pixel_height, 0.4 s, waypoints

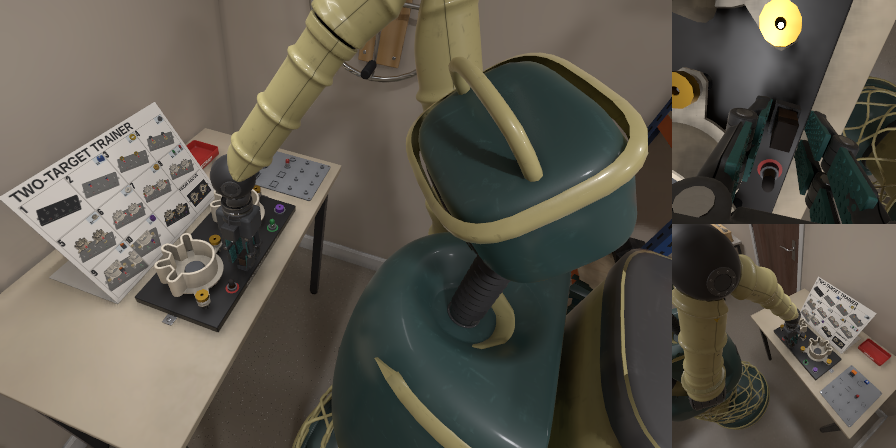R -159 668 551, 0 100 0, 95 0 -31, 35. Base. Camera 737, 7 70 71, 100 -9 0

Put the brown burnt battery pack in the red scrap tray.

R243252069500500500465 B500500500
